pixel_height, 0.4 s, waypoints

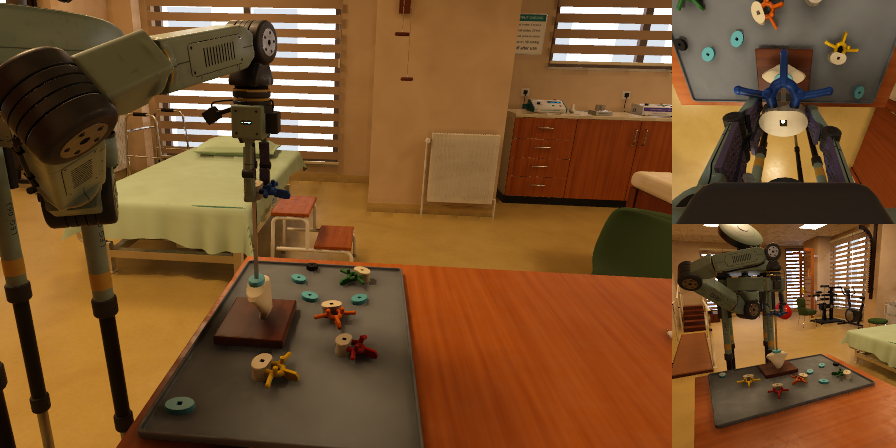R -143 212 833, -1 100 0, -7 0 -100, 49. Base. Camera 501, 1 32 95, 100 -2 0

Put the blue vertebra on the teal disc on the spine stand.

R254190283500500500491 B500499500
